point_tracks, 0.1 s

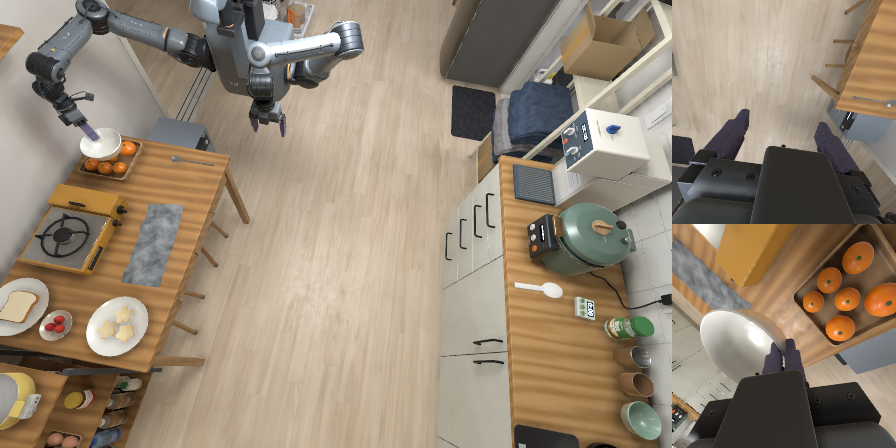R -978 -354 1282, 19 62 76, -68 -47 56, 8. L -248 -353 1189, -7 41 91, -98 -19 1, 94. Base. Camera 1342, 7 -41 -91
0: (68.2, 108.6, 1.191)
1: (93.6, 136.4, 1.274)
2: (91.9, 134.2, 1.290)
10: (264.6, 104.9, 1.079)
11: (253.8, 125.9, 1.189)
12: (283.7, 131.6, 1.188)
base: (0.000, 0.000, 0.000)

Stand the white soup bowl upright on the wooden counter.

0: (68.4, 108.6, 1.191)
1: (93.6, 136.1, 1.276)
2: (92.4, 134.5, 1.288)
10: (264.8, 104.9, 1.079)
11: (254.0, 125.9, 1.189)
12: (283.9, 131.6, 1.188)
base: (0.010, 0.048, 0.000)
